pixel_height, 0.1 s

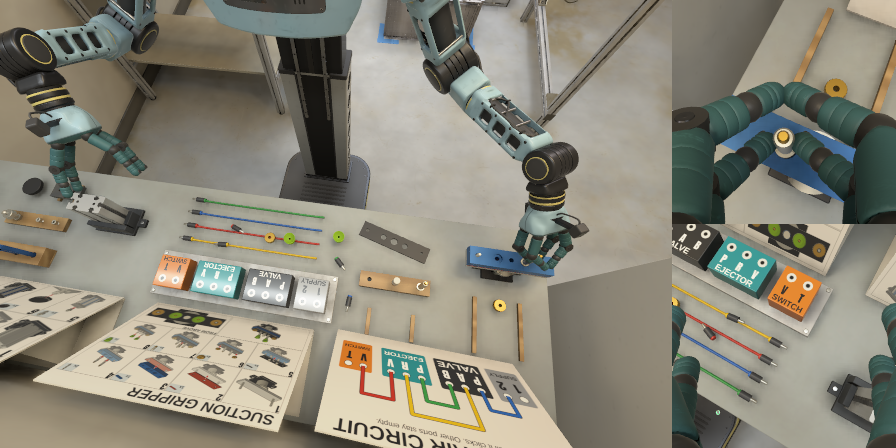R -483 517 291, 23 74 -63, -94 0 -34, 112, tips 19 -66 131, 19 66 131, -19 66 131, -19 -66 131. L 425 665 149, 19 70 -68, -97 2 -25, 0, tips 19 6 129, 19 -7 128, -19 -12 131, -19 13 131. Base. Camera 803, -4 94 34, 100 4 0

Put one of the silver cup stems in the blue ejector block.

R103176286t500500500i500500500m500500500r500500500 L540259137500500500501t500499499i500503499m500509496r500491496 B500500500
